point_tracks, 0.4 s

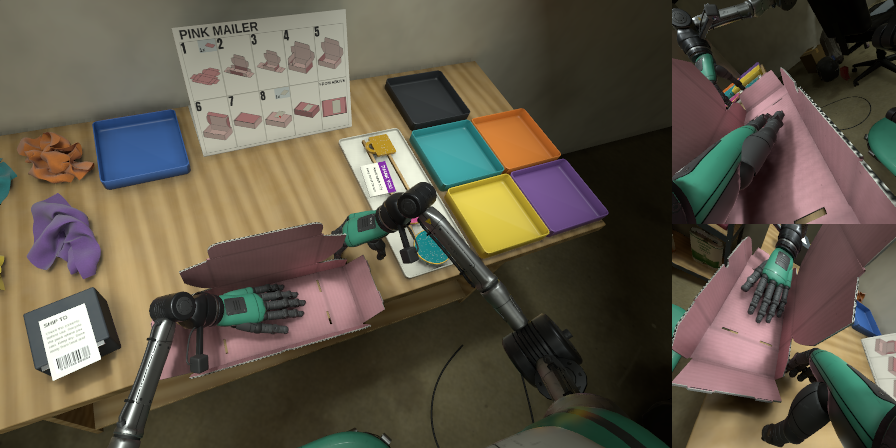R 51 71 917, 4 52 85, -100 0 4, 78, tips 15 0 124, 20 93 126, 4 93 125, -13 93 122, -28 95 107. L -168 222 882, 5 51 86, -94 32 -14, 30, tips 55 -104 74, 27 -143 97, 4 -154 101, -18 -145 98, -40 -122 86. Base. Camera 1654, 13 -52 -84
0: (358.6, 227.2, 0.815)
1: (380.0, 254.8, 0.916)
2: (335.9, 254.9, 0.919)
3: (0.015, 0.000, 0.124)
4: (0.020, 0.093, 0.126)
5: (0.004, 0.093, 0.125)
6: (-0.013, 0.093, 0.122)
7: (-0.028, 0.095, 0.107)
10: (243.0, 308.2, 0.779)
11: (245.3, 331.0, 0.879)
12: (267.6, 322.8, 0.886)
13: (0.055, -0.104, 0.074)
14: (0.027, -0.143, 0.097)
15: (0.004, -0.154, 0.101)
16: (-0.018, -0.145, 0.098)
17: (-0.040, -0.122, 0.086)
base: (0.000, 0.000, 0.000)

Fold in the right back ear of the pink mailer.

0: (348.2, 235.0, 0.795)
1: (378.5, 263.9, 0.885)
2: (333.4, 263.3, 0.903)
3: (0.016, 0.000, 0.125)
4: (0.023, 0.094, 0.125)
5: (0.004, 0.094, 0.125)
6: (-0.013, 0.094, 0.122)
10: (245.1, 308.9, 0.788)
11: (247.8, 332.1, 0.885)
12: (263.3, 326.5, 0.892)
15: (0.002, -0.139, 0.115)
16: (-0.019, -0.140, 0.103)
17: (-0.040, -0.123, 0.085)
